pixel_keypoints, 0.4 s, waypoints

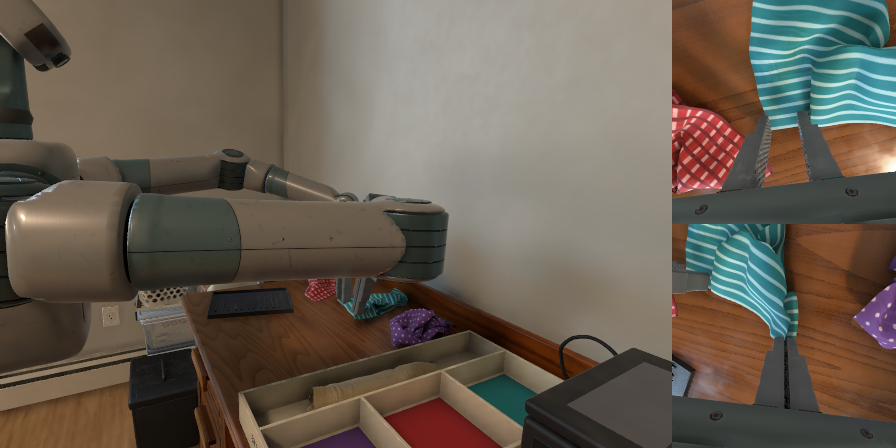R 54 204 940, -16 90 41, 50 43 -75, 2. L 21 205 1108, -2 98 18, 37 17 -91, 32. Base. Camera 423, 2 -98 -18

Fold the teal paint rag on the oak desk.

R531561500520621497523627503 L507546501510612501503602501 B500500500
